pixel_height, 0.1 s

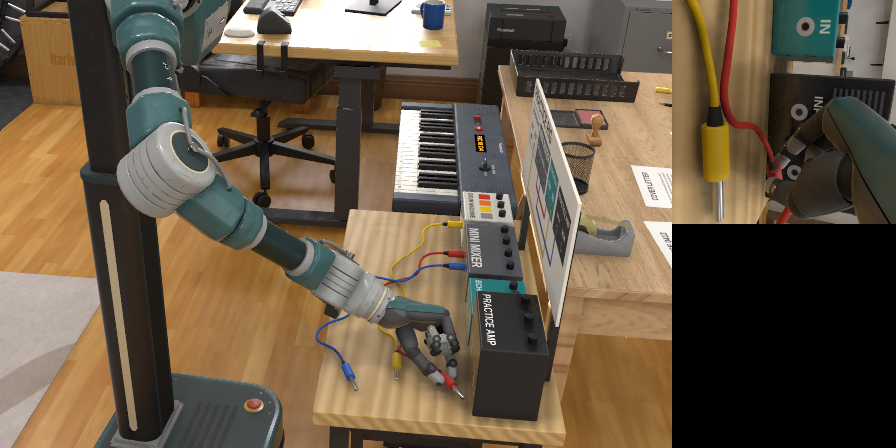R 182 804 980, 43 65 -62, 86 -8 51, 1, tips 15 35 125, 17 59 126, 7 44 66, -10 42 59, -22 41 53. Base. Camera 832, 1 49 87, 100 -2 0

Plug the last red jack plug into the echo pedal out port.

R439365041500500500499t501509498i501492498m500500499r500500499l500500499 B500500500
